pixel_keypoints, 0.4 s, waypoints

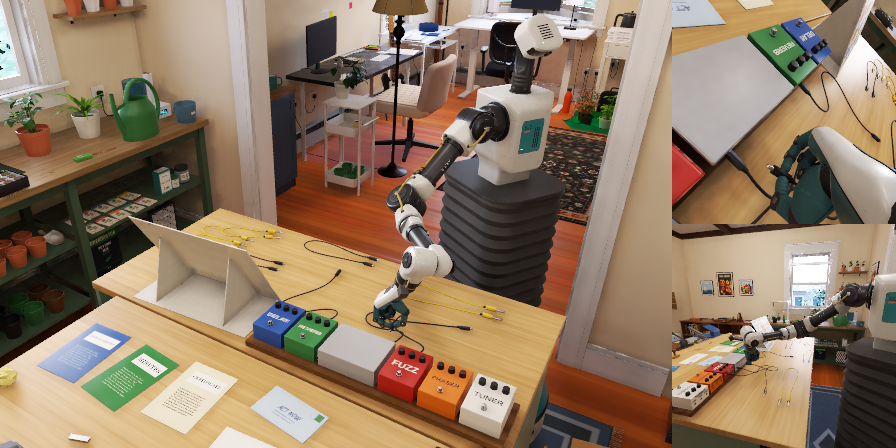R 157 284 1567, 24 90 37, -90 6 43, 0, tips 19 35 106, 20 56 108, 7 45 63, -10 43 56, -22 42 51. Base. Camera 1051, 0 -88 -48

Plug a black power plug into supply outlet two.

R534611501551668492549668491t501507497i501492495m500499501r500500500l500500500 B500500500
